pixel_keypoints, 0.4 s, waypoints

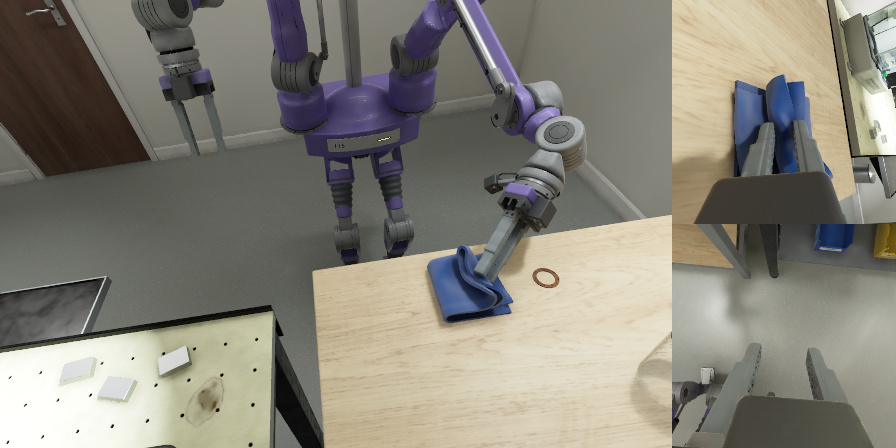R -247 -146 724, 14 86 49, -99 16 1, 40. L 235 73 586, -53 84 -8, -67 -48 -57, 17. Camera 682, -12 -70 -70

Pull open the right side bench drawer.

R351289500 L695453484651542480666561493
